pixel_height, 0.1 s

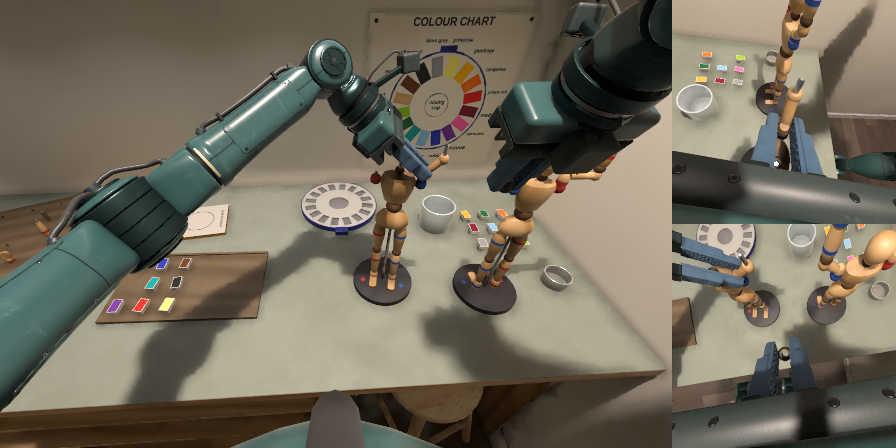R 202 193 301, -4 91 42, 100 0 8, 14. L 138 250 419, 74 67 -10, -13 -1 -99, 15. Base. Head 0 41. Camera 547, 0 66 75, 100 0 0

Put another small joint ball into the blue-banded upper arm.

R506178354500500500486 L420170294500500500485 B500500500
